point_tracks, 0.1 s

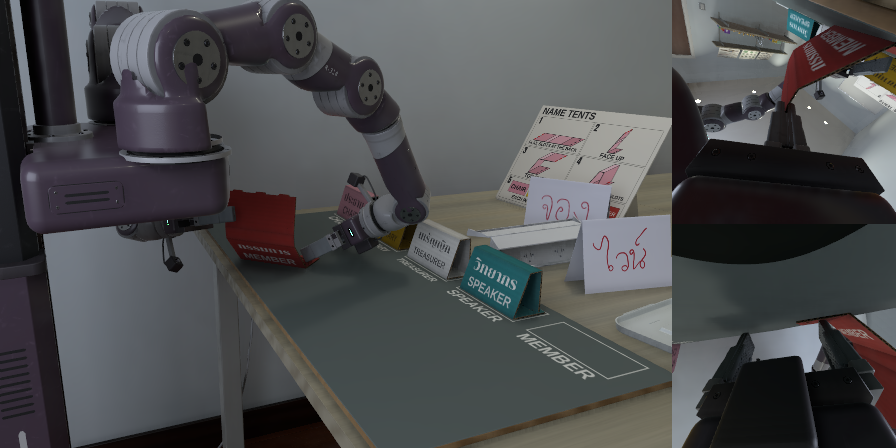R -28 45 1214, -74 38 55, -50 24 -83, 94. L -198 -19 1128, 92 -9 -39, 38 -8 92, 2. Base. Camera 400, 0 -96 -27
0: (367.0, 222.6, 1.148)
1: (335.3, 237.9, 1.262)
2: (306.1, 253.3, 1.167)
10: (177.5, 218.8, 1.175)
11: (232.8, 212.7, 1.138)
12: (226.4, 213.5, 1.118)
base: (0.000, 0.000, 0.000)

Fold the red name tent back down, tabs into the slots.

0: (366.8, 223.5, 1.148)
1: (335.2, 238.6, 1.262)
2: (306.1, 254.6, 1.167)
10: (181.4, 214.7, 1.184)
11: (237.1, 209.5, 1.150)
12: (231.5, 208.5, 1.131)
